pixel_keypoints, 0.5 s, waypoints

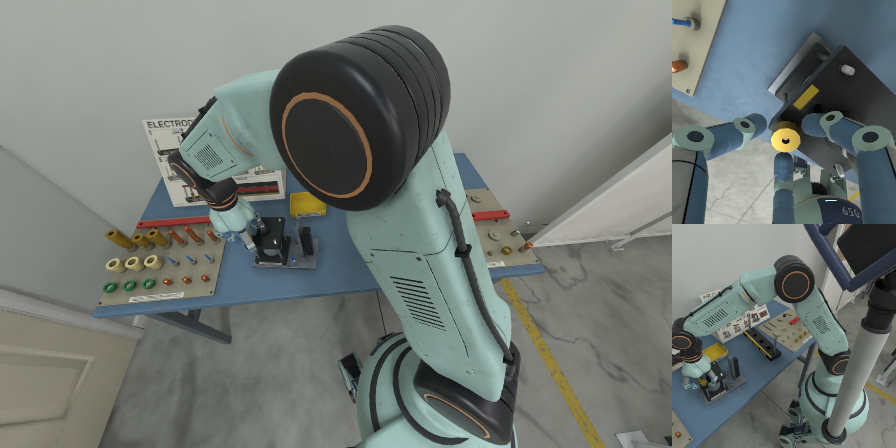R -239 40 601, 0 59 81, 99 -9 7, 35, tips 0 -25 147, 22 13 146, -22 13 146. Base. Head -24 54. Camera 1520, 0 -58 -81

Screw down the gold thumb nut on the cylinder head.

R394478502403521502417519501t500512500i493496500m507496500 B500500500
